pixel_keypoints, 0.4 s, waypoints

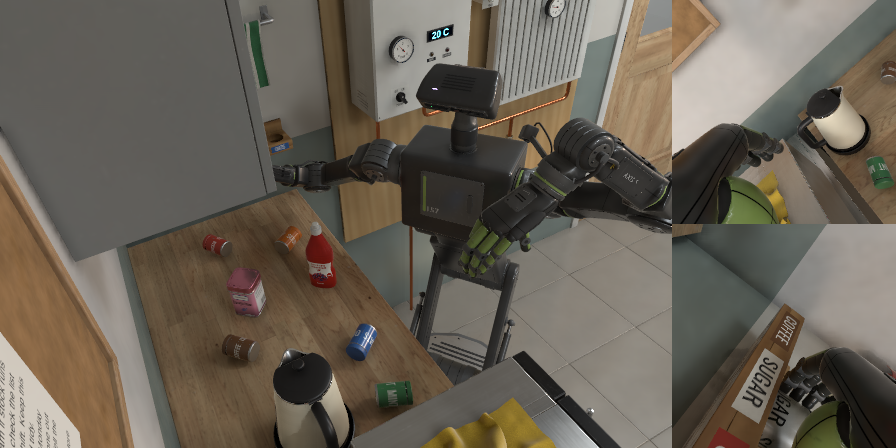R -478 -199 1637, -50 -46 73, -85 40 -34, 55, tips 15 11 124, 21 81 126, 4 81 125, -12 81 122, -27 89 109. L 270 51 884, 3 79 62, 94 -22 24, 96, tips 15 12 123, 21 -106 124, 4 -106 125, -13 -107 122, -28 -104 102. Base. Camera 2002, -9 -78 -62

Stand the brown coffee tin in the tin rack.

R359427498362396500334412497t500492500i500508500m500508500r500508500l499504499 L670456500 B500500500
